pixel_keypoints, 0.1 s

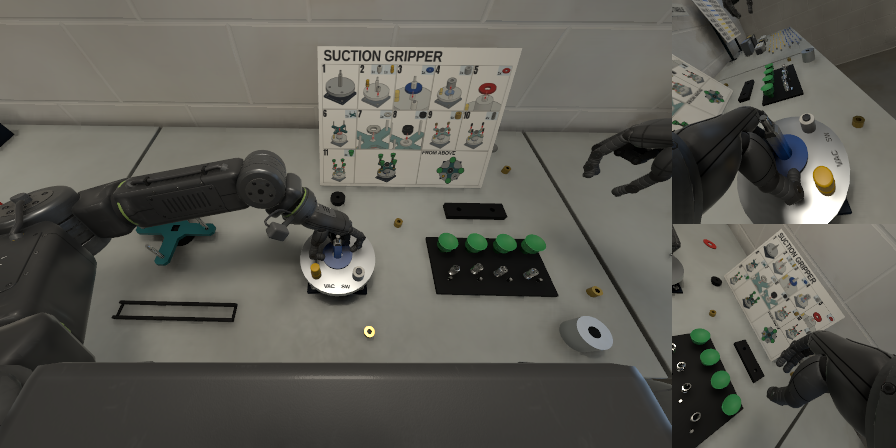R 403 -66 366, 1 54 84, -42 -76 49, 28, tips 12 19 105, 20 59 105, 5 59 105, -8 34 55, -18 33 50. L 4 61 475, 9 80 59, -97 21 -14, 32, tips 13 -9 93, 13 -70 92, 5 -38 53, -9 -36 47, -19 -35 43. Base. Head 0 57. Camera 496, 0 -54 -84

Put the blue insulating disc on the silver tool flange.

R863317500784449500753416500t500500500i500500500m500501500r500500499l500500499 L495470513492551514510544509t500491499i501508498m500500500r500500500l500500500 B500500500
